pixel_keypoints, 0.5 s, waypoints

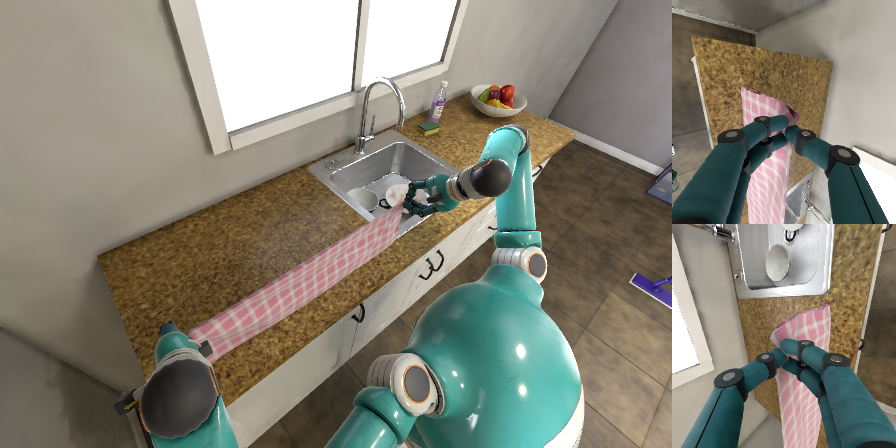R 195 -58 799, -45 13 88, 46 88 10, 0, tips 0 -6 146, 12 4 146, -12 4 147. L -267 209 528, -44 12 89, -45 -89 -10, 0, tips 0 9 145, 12 -3 146, -12 -2 146. Camera 1722, 5 -67 -74

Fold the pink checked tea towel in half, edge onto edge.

R638482447593482451597493453t500530481i500478488m500476487 L370790410359723424366738428t500472483i500521488m500522487
